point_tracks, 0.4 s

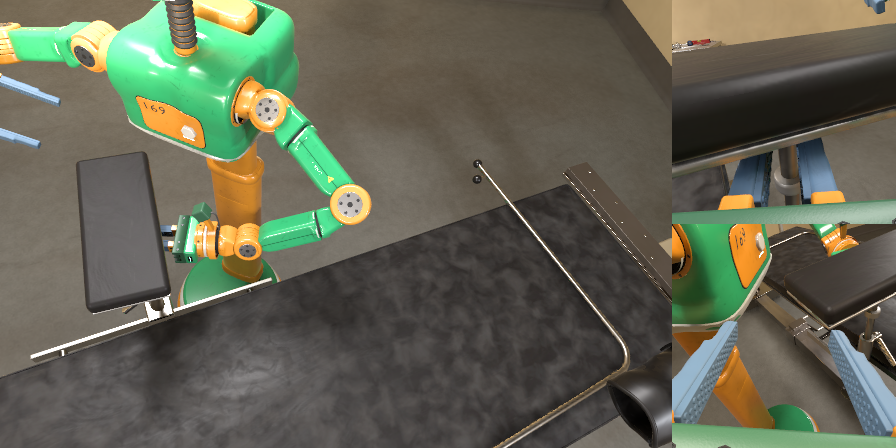R -537 -188 863, 90 31 32, -21 92 -33, 80. L -388 22 852, -99 -5 -10, -2 -83 55, 16. Camera 1058, 13 -55 -83
0: (-32.9, 94.3, 0.825)
1: (53.0, 97.7, 0.879)
2: (30.6, 144.1, 0.846)
10: (188.5, 238.3, 0.865)
11: (122.8, 227.1, 0.862)
12: (118.2, 243.8, 0.843)

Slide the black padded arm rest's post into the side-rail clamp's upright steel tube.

0: (-32.8, 94.0, 0.825)
1: (53.1, 97.5, 0.879)
2: (30.6, 143.8, 0.846)
10: (191.8, 251.0, 0.905)
11: (128.1, 244.2, 0.898)
12: (125.8, 253.4, 0.887)
